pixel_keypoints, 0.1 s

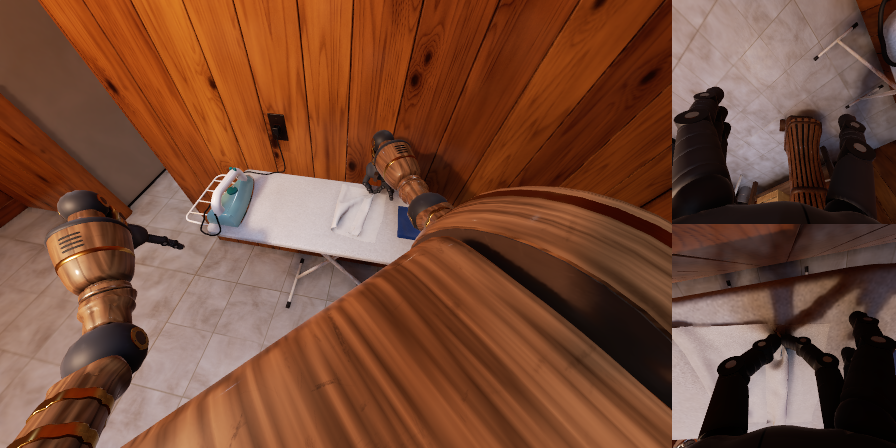R 162 -143 958, 0 60 80, 96 21 -16, 0, tips 0 -12 146, 23 79 145, 0 4 147, -23 79 145. L -560 103 685, 0 60 80, 83 -45 34, 126, tips 0 76 145, 23 -74 147, 0 -74 147, -23 -74 147. Camera 1584, 0 -60 -80

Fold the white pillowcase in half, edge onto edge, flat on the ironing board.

R541415500532447502541450499t500483499i500518489m500522500r500519489 L288516500
